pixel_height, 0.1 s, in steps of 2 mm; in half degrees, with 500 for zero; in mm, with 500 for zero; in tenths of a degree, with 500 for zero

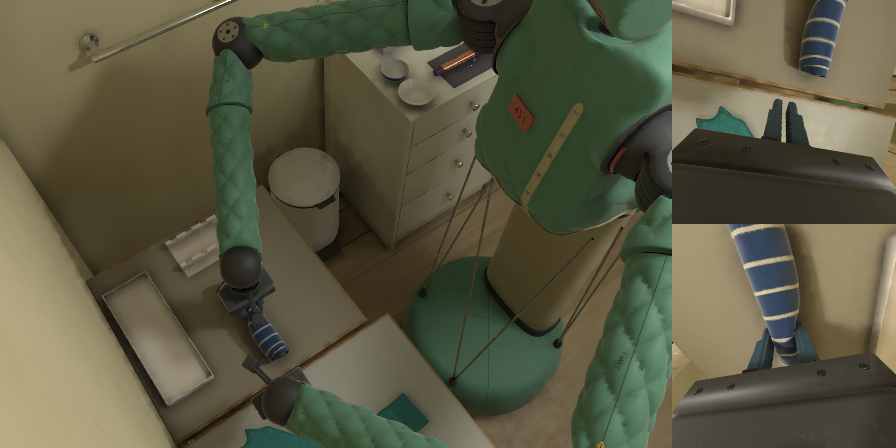R -184 1371 620, -1 100 0, -83 -1 -56, 28. L -116 1344 435, -16 89 42, 83 -10 55, 7. Base. Camera 2224, 0 85 53, 100 0 0

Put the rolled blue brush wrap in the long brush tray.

R250308429500500500497 L276385440500500500501 B500500500
